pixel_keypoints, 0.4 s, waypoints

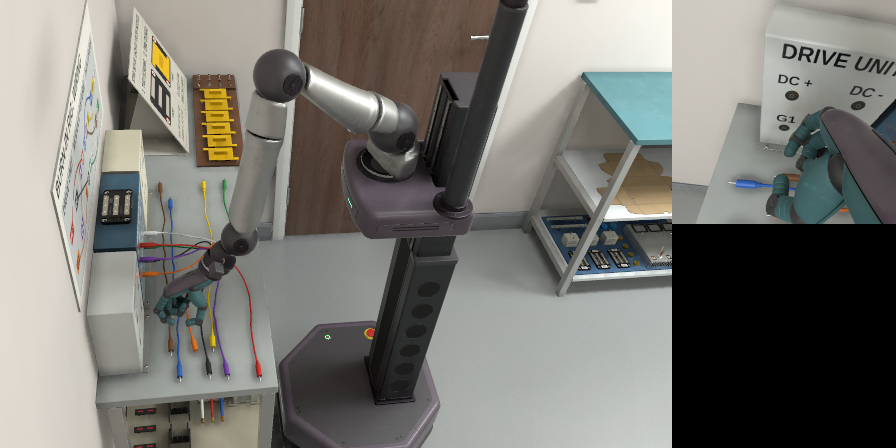R -333 220 1459, -9 96 28, -100 -9 -1, 10, tips 17 29 106, 17 66 108, 7 43 74, -10 40 66, -21 39 60. Base. Camera 1295, 11 -72 -68

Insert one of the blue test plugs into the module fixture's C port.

R346634517358707523341709518t500500500i500500500m500500500r500500499l500500500
